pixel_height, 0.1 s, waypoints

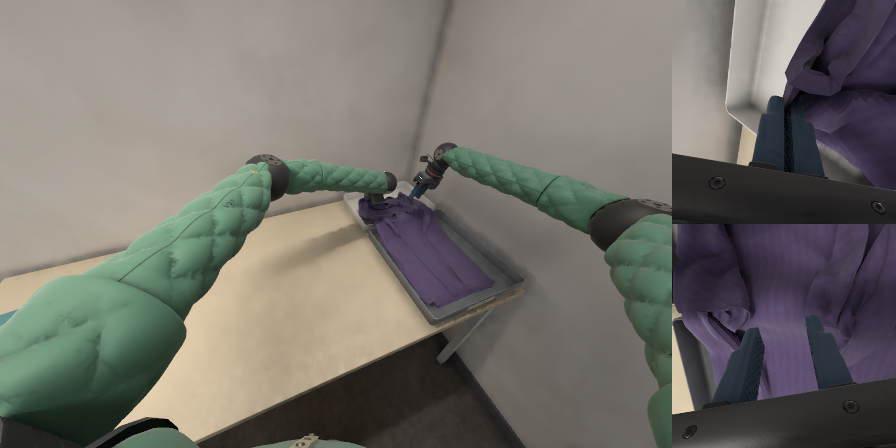R 340 551 810, -31 94 12, 85 22 48, 34. L 149 624 907, -23 75 62, 27 66 -70, 3. Base. Camera 715, 0 66 75, 100 0 0

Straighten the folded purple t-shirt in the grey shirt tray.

R414202124504499482511 L366196092500499500498 B500500500
